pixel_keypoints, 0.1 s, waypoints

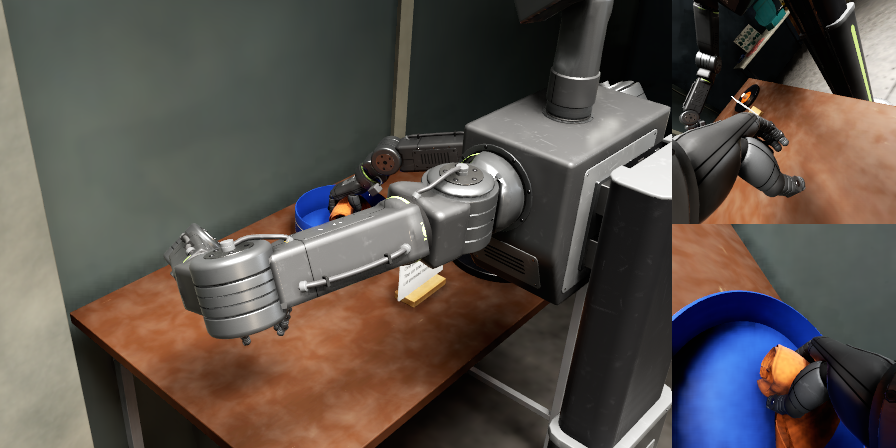R 17 -7 1801, -1 85 52, -95 -18 27, 19, tips 12 17 105, 18 49 106, 3 48 105, -11 43 103, -23 43 91. L -117 176 1270, -1 85 52, -88 24 -41, 44, tips 13 -11 105, 17 -67 105, 3 -68 105, -11 -68 102, -24 -70 92. Base. Camera 952, 1 -85 -52

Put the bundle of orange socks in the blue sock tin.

R507425500511495501501493499t501503500i500500500m500502500r500501500l499502501 L424570500408671499447652501t500500500i500499500m500500501r499501501l500500500 B501501500
